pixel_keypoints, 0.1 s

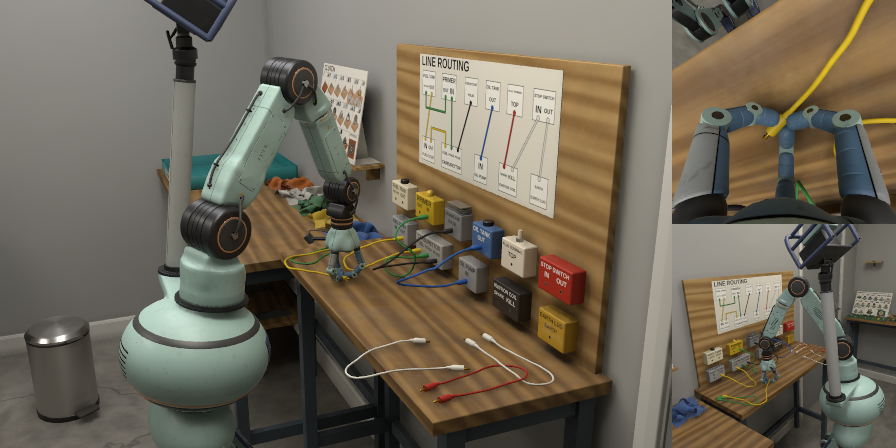R 19 149 1926, 1 96 30, 58 -25 78, 8, tips 0 -14 132, 8 7 132, -7 8 131. Base. Camera 714, -2 -96 -29

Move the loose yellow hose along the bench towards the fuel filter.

R505519501504584502508580499t500506497i499499499m505490493 B500500500
